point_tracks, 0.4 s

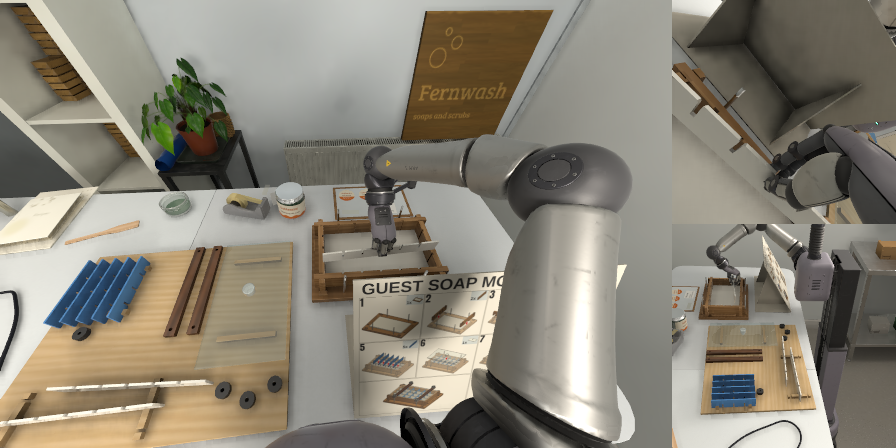R 112 59 544, 0 66 75, 7 75 -66, 0, tips 12 33 104, 19 44 106, 5 45 105, -9 36 47. Base. Head -6 49. Camera 564, 0 -66 -75
0: (390.3, 213.1, 0.454)
1: (380.2, 244.0, 0.551)
2: (381.8, 250.7, 0.537)
3: (0.012, 0.033, 0.104)
4: (0.019, 0.044, 0.106)
5: (0.005, 0.045, 0.105)
6: (-0.009, 0.036, 0.047)
base: (0.000, 0.000, 0.000)
head: (-0.098, 0.850)

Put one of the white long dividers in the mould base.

0: (388.5, 209.9, 0.465)
1: (379.6, 243.5, 0.557)
2: (380.8, 249.9, 0.543)
3: (0.012, 0.046, 0.099)
4: (0.018, 0.038, 0.103)
5: (0.004, 0.038, 0.102)
6: (-0.008, 0.035, 0.047)
